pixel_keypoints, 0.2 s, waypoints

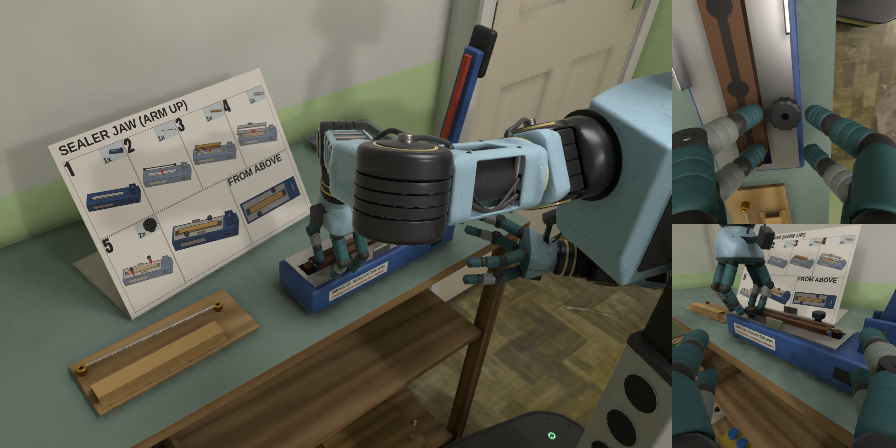R 233 37 1048, -98 -13 13, 18 -60 77, 112, tips 19 -66 131, 19 66 131, -19 66 131, -19 -66 131. L 1 59 1017, -4 79 61, 53 54 -66, 32, tips 18 24 131, 19 -24 131, -19 -24 131, -19 24 131. Base. Camera 757, 4 -79 -62

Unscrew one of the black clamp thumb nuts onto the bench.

R707545500635569500636496500t500500500i500500500m500500500r500500500 L503464500509567498491537502t501500500i500500500m500500500r500500500 B500500500
